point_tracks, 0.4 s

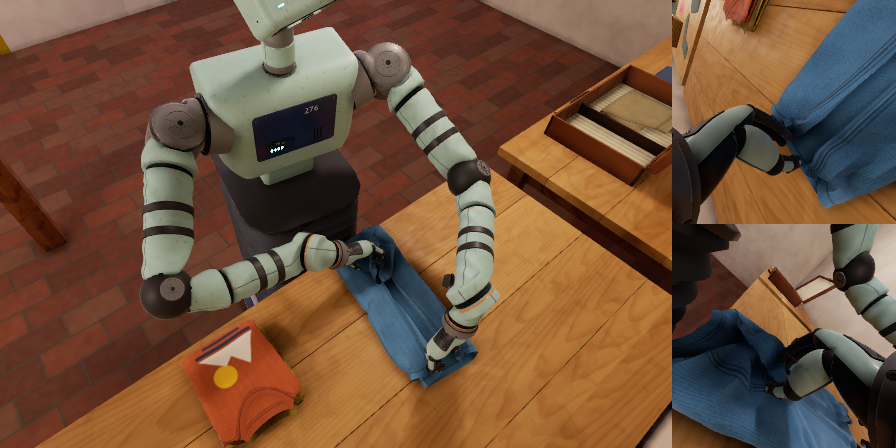R 75 93 1061, 28 51 82, 89 -46 -2, 30, tips 12 18 105, 18 60 105, 3 61 105. L 230 276 917, 38 53 76, 77 -64 7, 24, tips 12 -21 105, 18 -58 106, 4 -58 105. Base. Camera 1713, 0 -62 -78
0: (353.6, 237.8, 0.964)
1: (356.6, 266.3, 1.062)
2: (374.9, 256.8, 1.061)
3: (0.012, 0.018, 0.105)
4: (0.018, 0.060, 0.105)
5: (0.003, 0.061, 0.105)
10: (432.9, 335.2, 0.826)
11: (452.9, 347.7, 0.918)
12: (437.1, 361.6, 0.915)
13: (0.012, -0.021, 0.105)
14: (0.018, -0.058, 0.106)
15: (0.004, -0.058, 0.105)
base: (0.000, 0.000, 0.000)

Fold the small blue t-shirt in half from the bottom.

0: (359.9, 240.5, 0.962)
1: (354.9, 271.3, 1.056)
2: (373.8, 263.4, 1.061)
5: (0.003, 0.062, 0.105)
10: (445.1, 324.0, 0.811)
11: (455.7, 338.4, 0.911)
12: (441.5, 353.4, 0.901)
15: (0.003, -0.058, 0.105)
base: (0.000, 0.000, -0.001)
